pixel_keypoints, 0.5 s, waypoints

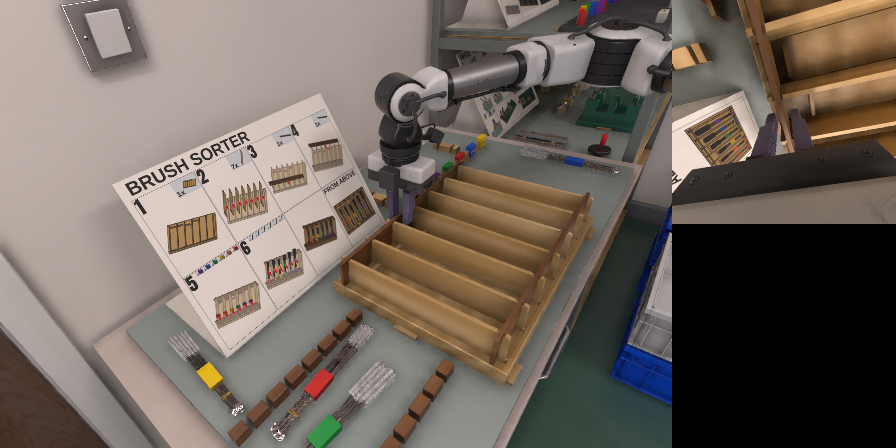R 123 -18 737, 10 81 58, 75 32 -58, 20. Base. Camera 1308, -10 -81 -58

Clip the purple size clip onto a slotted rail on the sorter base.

R573345523563429522583438518
